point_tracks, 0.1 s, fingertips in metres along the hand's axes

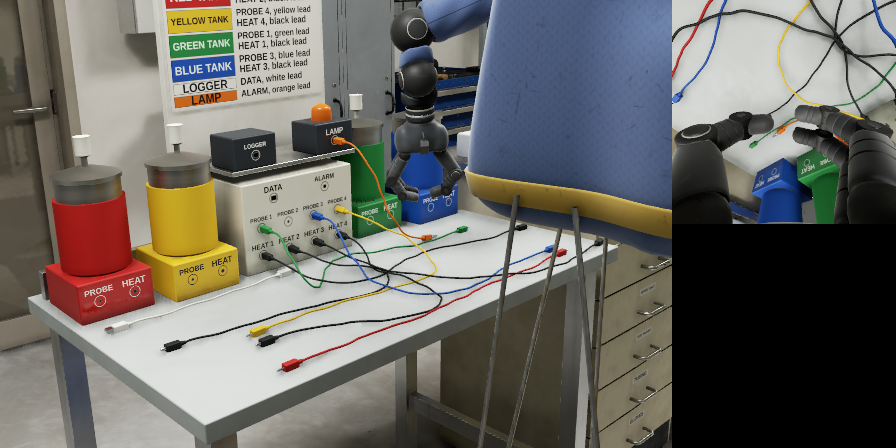R 191 -58 1692, 9 90 42, -99 5 11, 23, tips 0 -24 158, 15 22 160, -15 22 160. Base. Camera 575, -3 -96 -28
0: (420.6, 144.1, 1.642)
1: (433.3, 195.8, 1.690)
2: (413.4, 196.9, 1.695)
3 thumb: (0.000, -0.024, 0.158)
4 index: (0.015, 0.022, 0.160)
5 middle: (-0.015, 0.022, 0.160)
base: (0.000, 0.000, 0.000)

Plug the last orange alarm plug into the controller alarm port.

0: (431.3, 146.8, 1.683)
1: (445.1, 197.6, 1.727)
2: (425.5, 198.1, 1.737)
3 thumb: (0.000, -0.024, 0.159)
4 index: (0.015, 0.021, 0.160)
